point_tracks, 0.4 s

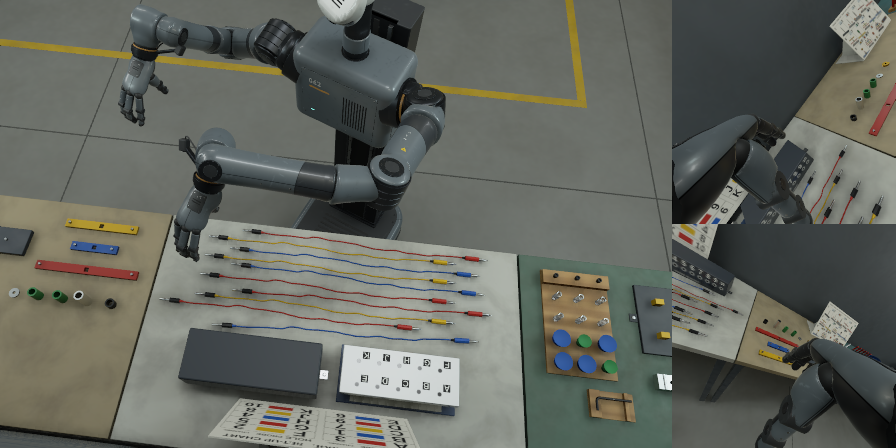R -506 -325 1380, -3 43 90, -49 78 -39, 96, tips 17 -13 122, 29 106 123, 6 107 125, -18 107 121. L -307 11 1133, -3 43 90, 49 -78 39, 96, tips 17 13 122, 29 -106 123, 6 -107 125, -18 -107 121. Base. Camera 1394, 3 -44 -90
0: (135.6, 73.2, 1.272)
1: (163.3, 89.6, 1.403)
2: (136.4, 118.8, 1.357)
3: (0.017, -0.013, 0.122)
4: (0.029, 0.106, 0.123)
5: (0.006, 0.107, 0.125)
6: (-0.018, 0.107, 0.121)
10: (185.3, 202.7, 1.025)
11: (213.3, 208.0, 1.156)
12: (182.5, 248.5, 1.111)
13: (0.017, 0.013, 0.122)
14: (0.029, -0.106, 0.123)
15: (0.006, -0.107, 0.125)
16: (-0.018, -0.107, 0.121)
base: (0.000, 0.000, 0.000)

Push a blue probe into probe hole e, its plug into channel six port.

0: (135.7, 72.8, 1.272)
1: (163.4, 89.3, 1.402)
2: (136.5, 118.4, 1.357)
10: (185.4, 202.4, 1.025)
11: (213.4, 207.8, 1.156)
12: (182.6, 248.3, 1.111)
base: (0.000, 0.000, 0.206)
